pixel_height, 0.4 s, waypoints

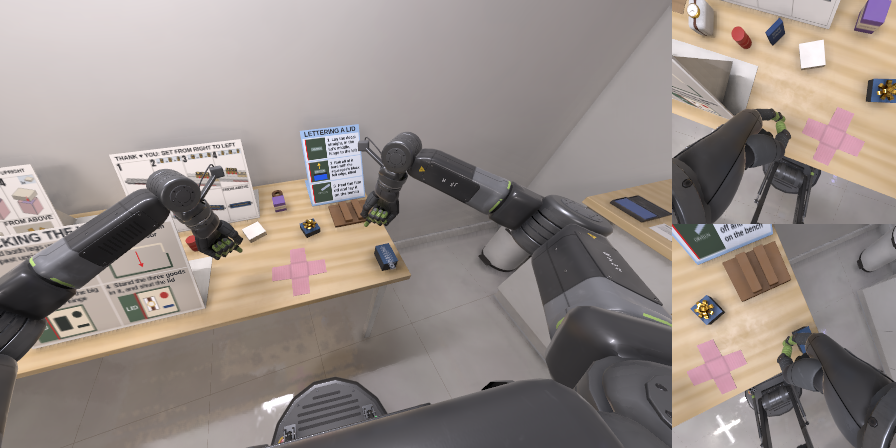R 72 454 418, -56 72 -42, 49 69 53, 0, tips 33 78 95, 29 110 122, 5 41 64, -10 38 59, -22 37 55. L -241 481 352, 68 72 -17, 66 -69 -30, 0, tips 33 -78 95, 29 -110 121, 5 -41 64, -10 -38 58, -22 -37 55. Base. Camera 654, 0 73 68, 100 0 0

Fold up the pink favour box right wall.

R337242136474540536500t499501500i500501499m500500501r500500500l500500500 L255256127490462458500t501500500m500500501r500500500l500500501 B500500500
